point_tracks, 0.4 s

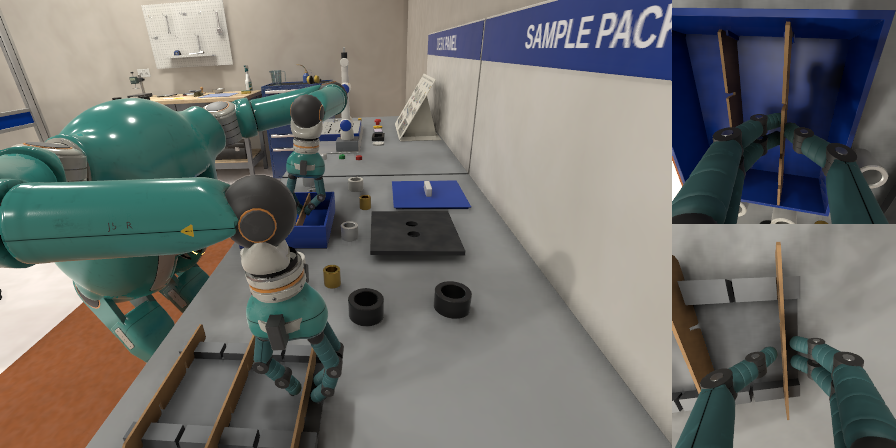R -37 198 444, 16 89 42, 98 -10 -16, 14, tips 0 -16 145, 12 15 147, -12 15 146. L -78 -37 889, -6 90 44, 99 9 -5, 0, tips 0 7 144, 12 -7 146, -12 -7 146. Base. Camera 1247, -5 -90 -43
0: (283.9, 305.5, 0.393)
1: (291.9, 383.2, 0.446)
2: (318.2, 382.3, 0.441)
3: (0.000, -0.016, 0.145)
4: (0.012, 0.015, 0.147)
5: (-0.012, 0.015, 0.146)
10: (305.0, 161.2, 0.836)
11: (307.7, 208.5, 0.889)
12: (299.7, 207.8, 0.889)
13: (0.000, 0.007, 0.144)
14: (0.012, -0.007, 0.146)
15: (-0.012, -0.007, 0.146)
base: (0.000, 0.000, 0.000)

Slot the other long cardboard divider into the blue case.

0: (284.2, 305.5, 0.393)
1: (292.1, 383.2, 0.446)
2: (318.5, 382.3, 0.441)
5: (-0.012, 0.014, 0.146)
10: (303.5, 162.5, 0.838)
11: (306.2, 209.7, 0.890)
12: (298.2, 208.9, 0.891)
13: (0.000, -0.016, 0.131)
14: (0.012, 0.011, 0.137)
15: (-0.012, 0.011, 0.137)
